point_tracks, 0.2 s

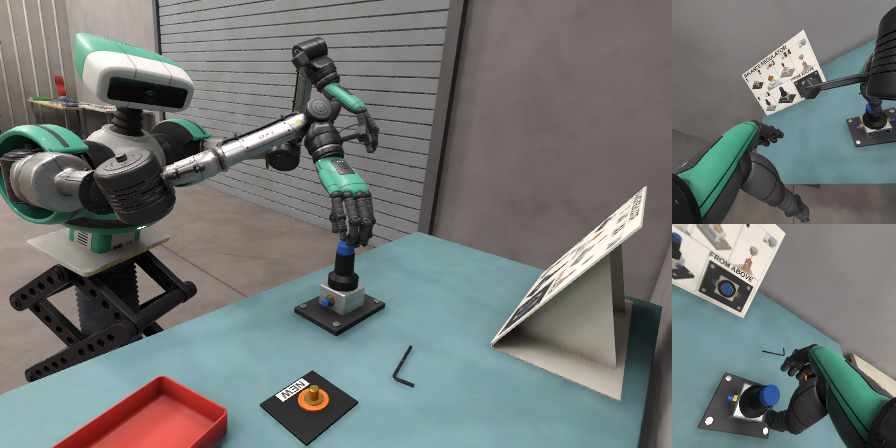R 23 16 719, -7 95 30, 58 28 -76, 61, tips 15 9 124, 21 85 126, 4 85 125, -13 86 122, -28 88 109. L 22 -182 902, -7 95 31, -95 -16 27, 96, tips 15 12 123, 21 -106 124, 4 -106 125, -13 -107 122, -28 -104 102. Camera 399, 7 -95 -31
0: (352.7, 166.6, 0.683)
1: (334.6, 225.3, 0.750)
2: (361.5, 238.7, 0.688)
3: (0.015, 0.009, 0.124)
4: (0.021, 0.085, 0.126)
5: (0.004, 0.085, 0.125)
6: (-0.013, 0.086, 0.122)
7: (-0.028, 0.088, 0.109)
10: (349.0, 88.9, 0.865)
11: (321.0, 141.3, 0.918)
12: (369.2, 146.6, 0.886)
13: (0.015, 0.012, 0.123)
14: (0.021, -0.106, 0.124)
15: (0.004, -0.106, 0.125)
16: (-0.013, -0.107, 0.122)
17: (-0.028, -0.104, 0.102)

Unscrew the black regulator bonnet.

0: (352.7, 168.6, 0.684)
1: (335.5, 226.8, 0.752)
2: (360.6, 240.8, 0.688)
4: (0.021, 0.085, 0.125)
6: (-0.013, 0.087, 0.122)
10: (349.0, 88.9, 0.865)
11: (321.0, 141.3, 0.918)
12: (369.3, 146.6, 0.886)
